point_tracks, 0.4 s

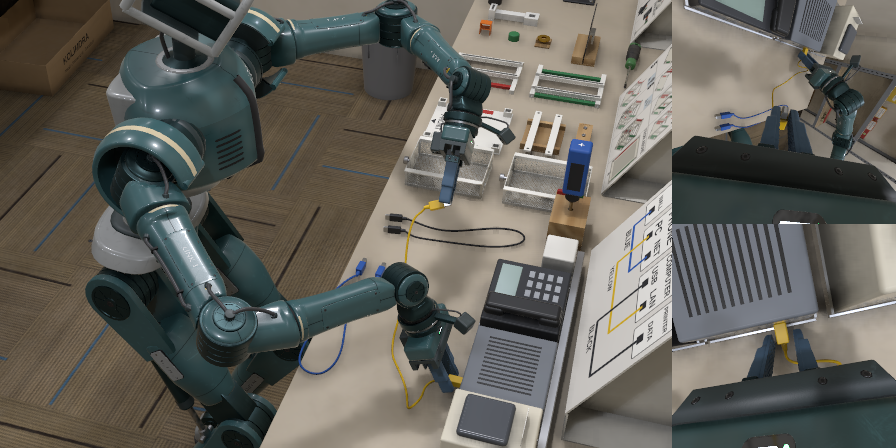R 192 262 1677, 39 79 47, -31 60 -74, 27. L 199 -48 1775, -21 97 -8, -22 -13 -97, 12. Base. Camera 1293, 0 -78 -63
0: (422.9, 324.6, 1.620)
1: (450.7, 367.1, 1.694)
2: (444.5, 386.8, 1.660)
10: (458.9, 132.0, 1.784)
11: (444.3, 195.0, 1.759)
12: (446.3, 197.8, 1.790)
base: (0.000, 0.000, 0.000)

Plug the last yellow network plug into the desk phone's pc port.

0: (405.7, 282.5, 1.600)
1: (437.0, 319.9, 1.682)
2: (430.0, 341.9, 1.650)
10: (459.1, 132.1, 1.784)
11: (444.8, 195.7, 1.765)
12: (446.0, 197.4, 1.784)
